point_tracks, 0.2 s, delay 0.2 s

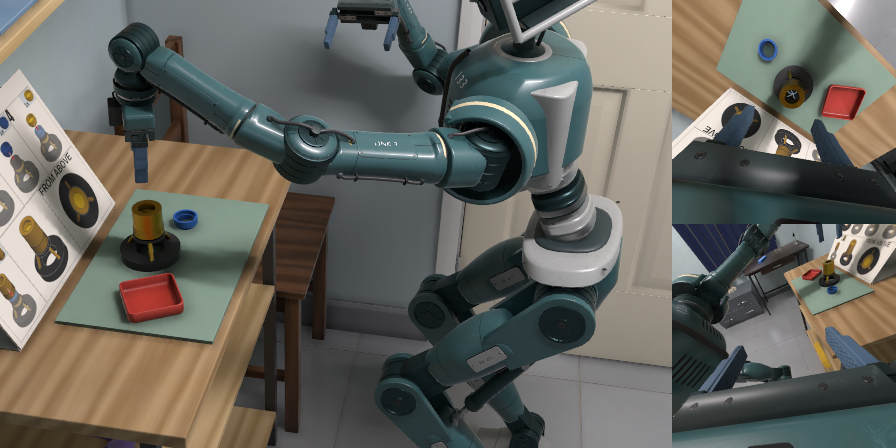R 42 -356 2057, -22 82 -53, -96 -8 28, 110. L -323 -106 1724, -8 77 63, 22 63 -75, 80. Base. Camera 1090, 2 -82 -56
0: (369.3, -1.9, 2.120)
1: (388.8, 42.5, 2.039)
2: (324.9, 40.2, 2.075)
10: (135.4, 96.1, 1.648)
11: (140.6, 176.4, 1.686)
12: (135.8, 140.9, 1.761)
base: (0.000, 0.000, 0.000)

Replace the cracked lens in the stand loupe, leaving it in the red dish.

10: (132.8, 118.1, 1.679)
11: (136.0, 198.0, 1.706)
12: (141.6, 165.8, 1.789)
